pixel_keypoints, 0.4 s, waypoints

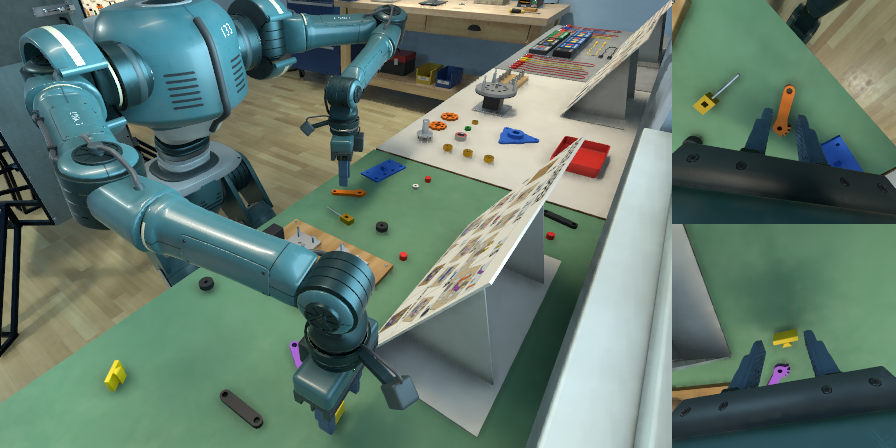R 5 229 489, 2 79 61, -53 53 -67, 50. L 21 -115 937, 2 79 61, 15 -60 78, 30. Base. Camera 1352, -2 -79 -61

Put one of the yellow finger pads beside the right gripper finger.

R501700530516745524489813526 L507360500509421500506437500 B500500500
